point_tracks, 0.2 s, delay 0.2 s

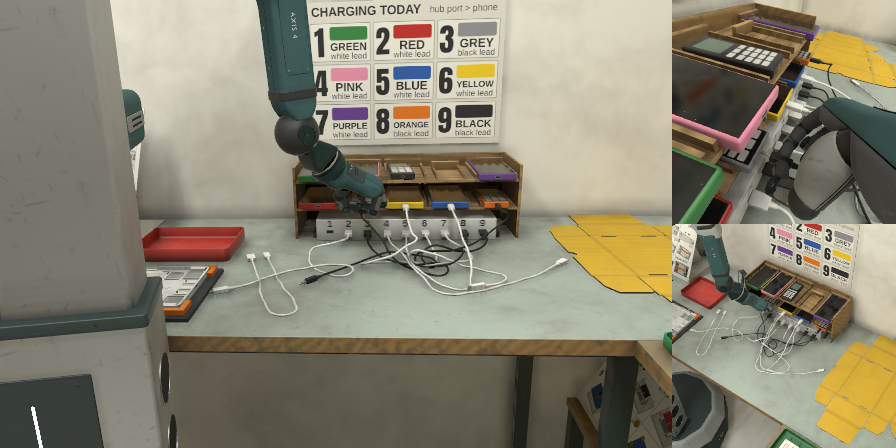R 50 -18 1093, 1 67 74, 99 7 -8, 0, tips 18 36 106, 20 55 109, 7 46 62. Base. Camera 1178, -3 -96 -29
0: (362.4, 168.4, 1.004)
1: (355.6, 213.5, 1.094)
2: (365.7, 214.2, 1.092)
3: (0.018, 0.036, 0.106)
4: (0.020, 0.055, 0.109)
5: (0.007, 0.046, 0.062)
base: (0.000, 0.000, 0.000)

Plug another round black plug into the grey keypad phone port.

0: (363.0, 167.0, 1.012)
1: (356.0, 211.7, 1.102)
2: (366.2, 212.4, 1.100)
3: (0.020, 0.051, 0.098)
4: (0.022, 0.040, 0.098)
5: (0.007, 0.045, 0.063)
